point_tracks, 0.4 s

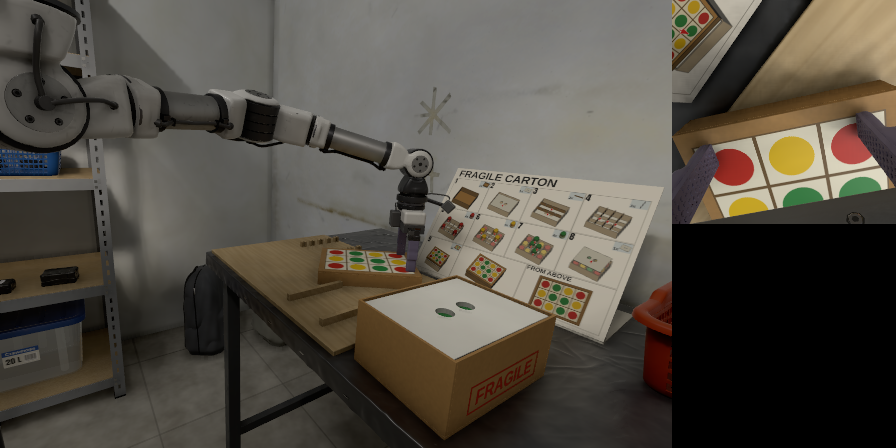R 167 81 811, -5 97 22, -1 22 -98, 110. Base. Camera 302, 6 -97 -22
0: (409.7, 207.5, 0.784)
1: (399.6, 248.7, 0.874)
2: (410.2, 266.1, 0.747)
base: (0.000, 0.000, 0.000)

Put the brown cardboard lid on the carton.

0: (405.4, 207.8, 0.795)
1: (394.5, 248.4, 0.885)
2: (407.5, 265.6, 0.759)
